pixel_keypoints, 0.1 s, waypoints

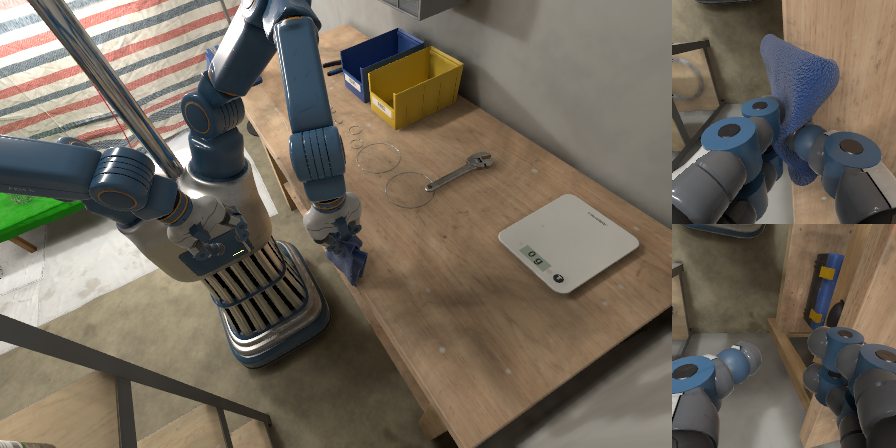R -220 29 642, 40 43 81, 74 -67 -1, 30, tips 0 -27 116, 15 25 117, -15 25 117. L 5 29 634, 14 59 80, 88 -45 18, 0, tips 0 12 117, 19 -8 119, -14 -9 120. Camera 642, -14 -59 -80

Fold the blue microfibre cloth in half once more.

R342480501380535501400505500t500500500i500500500m500501501 L500455504513512503504519503t500485489i496511494m499513493
